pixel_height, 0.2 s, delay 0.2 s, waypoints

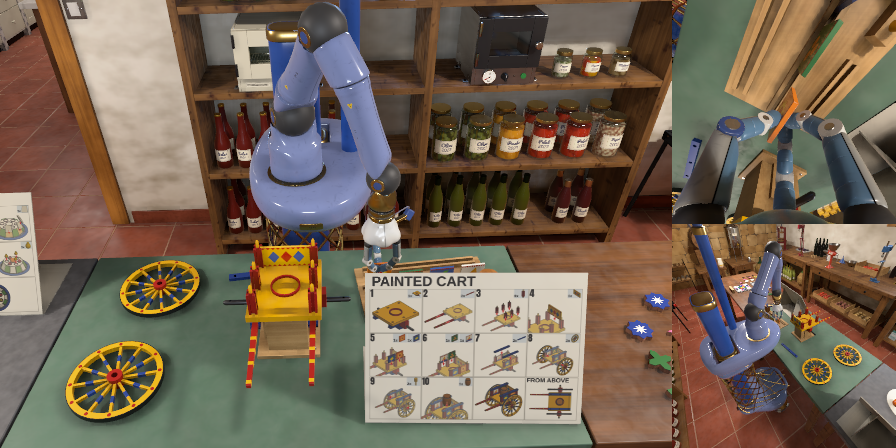R 88 843 954, 0 100 0, 15 0 -99, 2, tips 0 -12 146, 6 5 144, -5 4 145. Base. Camera 937, -1 60 80, 100 2 0

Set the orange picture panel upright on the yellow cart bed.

R369259128505472505498t500514493i486491490m515490489 B500500500
